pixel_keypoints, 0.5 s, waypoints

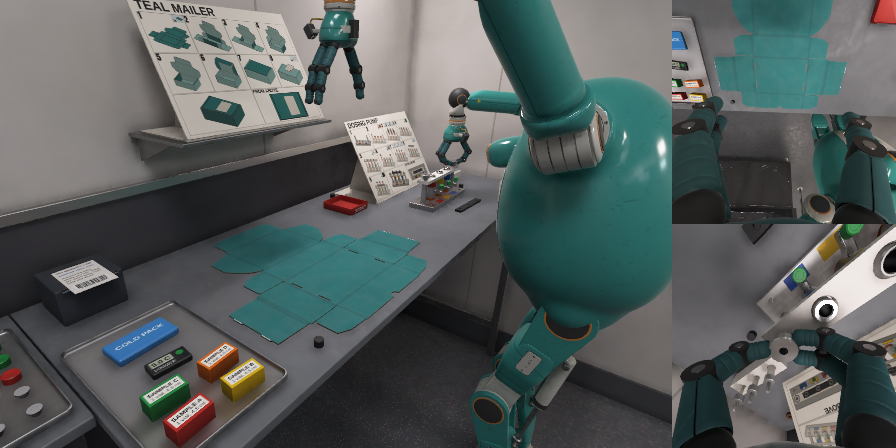R 432 -219 1467, 2 92 40, -97 12 -21, 19, tips 0 -20 129, 12 16 130, -12 16 130. L 5 -262 801, -1 92 38, 63 -29 72, 126, tips 0 75 145, 12 -74 147, -12 -74 147. Base. Camera 461, 0 -92 -38

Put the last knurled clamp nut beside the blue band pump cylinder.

R618361500619409507611412493t500494500i500506500m500505500 L503208499522303500477309500 B500500500
